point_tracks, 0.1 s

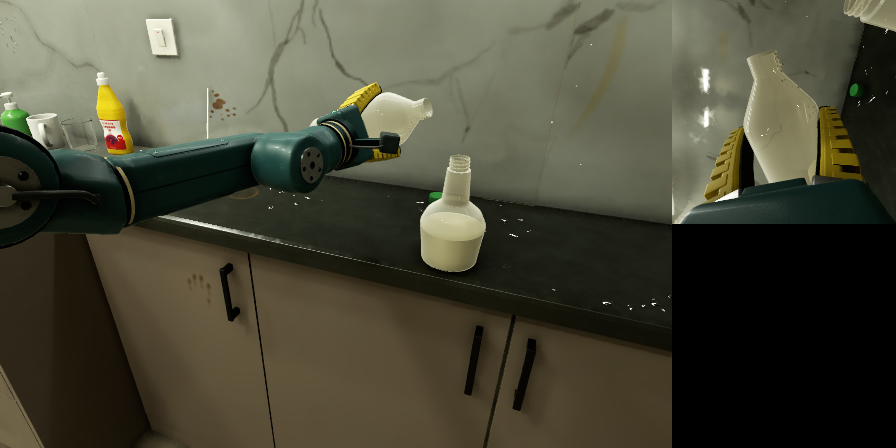R 77 -167 687, 57 -39 72, 34 91 23, 78. Camera 391, -2 -89 -46
0: (340.9, 139.0, 0.600)
1: (372.4, 91.0, 0.676)
2: (391.5, 149.4, 0.698)

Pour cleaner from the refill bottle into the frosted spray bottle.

0: (329.8, 137.8, 0.605)
1: (357.6, 94.2, 0.687)
2: (381.9, 143.5, 0.700)
